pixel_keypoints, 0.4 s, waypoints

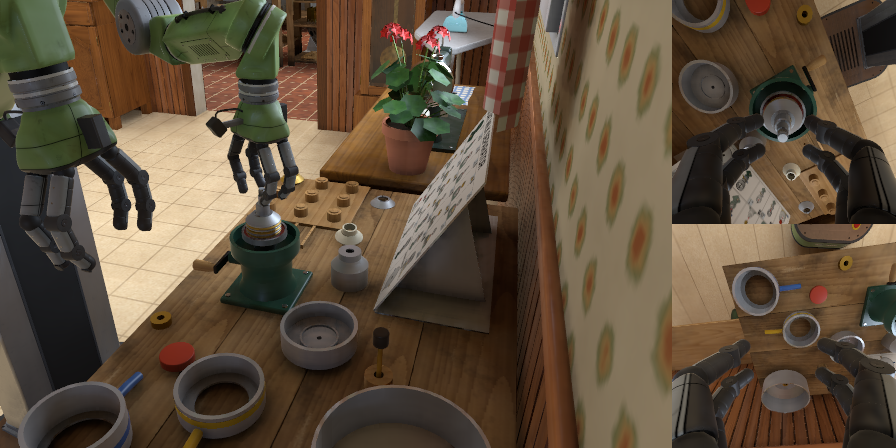R -255 15 595, 16 89 42, 37 -45 81, 72, tips 18 -44 147, 18 44 147, -18 44 147, -18 -44 147. L -120 -58 891, -3 88 48, -68 -37 64, 43, tips 19 29 146, 18 -30 146, -18 -29 146, -18 30 147. Base. Camera 574, 1 -88 -48

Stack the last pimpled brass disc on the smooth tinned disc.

R228361501235551497298489504t500500500i500500500m500500500r500500500 L428288557422381560441401549t500505501i500496500m500495501r500504500 B500500500
